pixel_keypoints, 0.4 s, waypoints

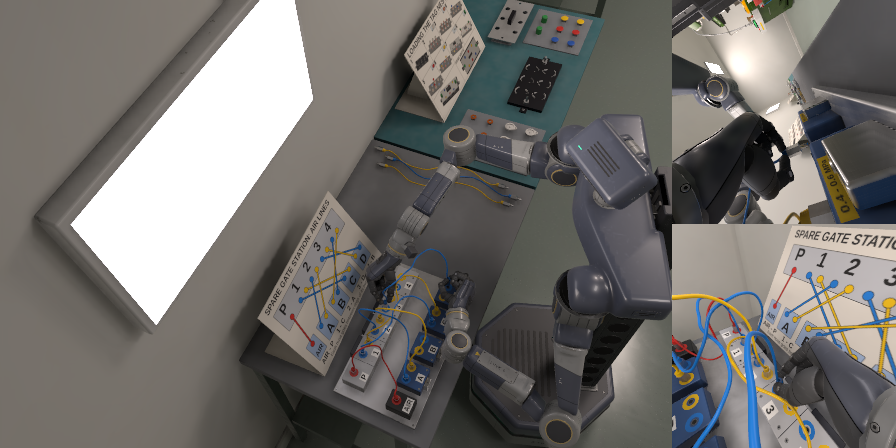R 135 209 1700, 18 91 37, -98 18 3, 0, tips 15 35 125, 17 56 126, 6 44 66, -10 42 59, -21 41 53. L 314 146 1720, -45 -58 68, -85 51 -13, 0, tips 17 -35 107, 19 -55 108, 6 -45 63, -10 -43 56, -22 -42 50. Base. Camera 1633, -11 -55 -83

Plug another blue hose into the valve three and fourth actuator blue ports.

R540553500t501508498i501492497m500500500r500500500l500500500 L635618501606578501612573501t501493497i501506497r499500500l500500500 B500500500
